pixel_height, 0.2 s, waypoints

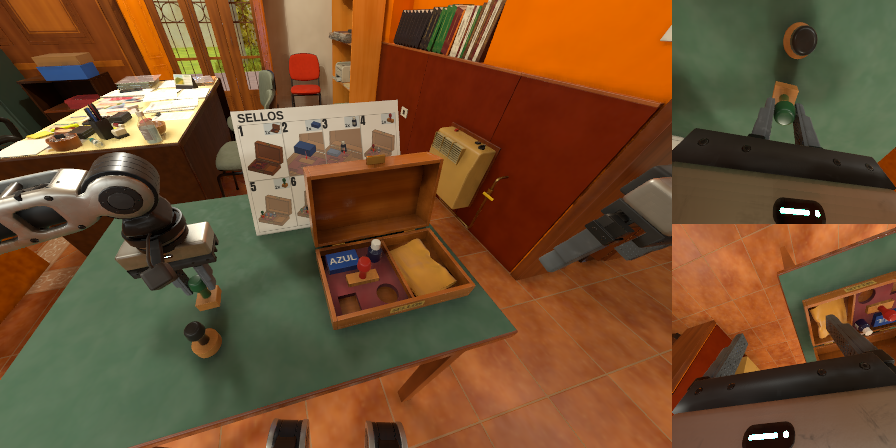R 335 229 185, -4 98 20, -99 0 -16, 110. L -245 354 219, 0 100 -1, -96 0 -29, 26. Base. Camera 430, 0 68 73, 100 0 0

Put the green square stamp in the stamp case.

R593254201 L209276096500501500495 B500500500
